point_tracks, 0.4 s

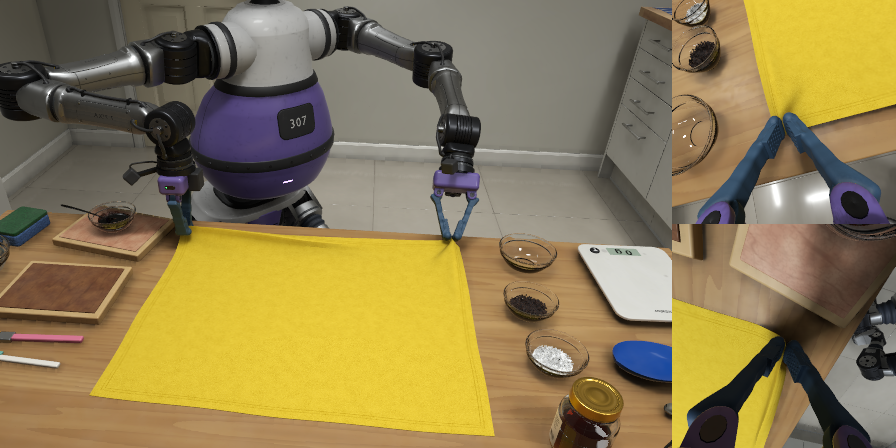R -298 6 1058, -1 88 48, 6 -47 88, 2. L 226 20 1054, -11 98 -15, -99 -9 11, 1. Camera 1356, 2 -85 -53
0: (175.6, 169.3, 1.001)
1: (181.7, 228.7, 1.048)
2: (185.1, 223.4, 1.068)
10: (455.3, 173.7, 1.072)
11: (445.4, 232.7, 1.055)
12: (456.3, 233.7, 1.053)

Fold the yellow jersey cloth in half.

0: (166.3, 130.0, 0.967)
1: (171.5, 196.2, 0.994)
2: (174.4, 193.5, 1.013)
10: (447.0, 127.4, 1.060)
11: (439.2, 186.0, 1.038)
12: (449.7, 186.6, 1.037)
